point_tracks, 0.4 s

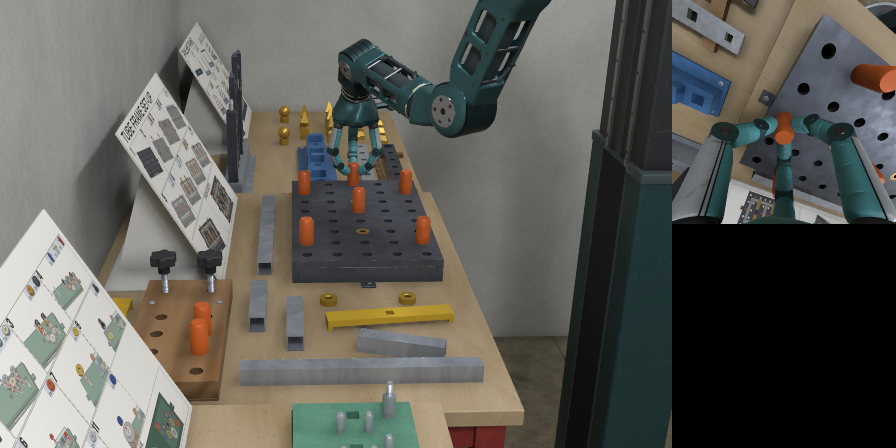R 36 -115 1786, -2 92 39, 5 39 -92, 19, tips 0 -18 151, 15 9 151, -16 9 151. Base. Camera 599, 1 -93 -37
0: (354.5, 108.2, 1.740)
1: (352.2, 162.7, 1.804)
2: (353.5, 169.2, 1.768)
3: (0.000, -0.018, 0.151)
4: (0.015, 0.009, 0.151)
5: (-0.016, 0.009, 0.151)
base: (0.000, 0.000, 0.000)

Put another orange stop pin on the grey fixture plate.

0: (354.8, 103.7, 1.736)
1: (352.2, 157.4, 1.807)
2: (354.0, 166.1, 1.758)
3: (0.000, -0.026, 0.152)
4: (0.022, 0.013, 0.152)
5: (-0.023, 0.013, 0.152)
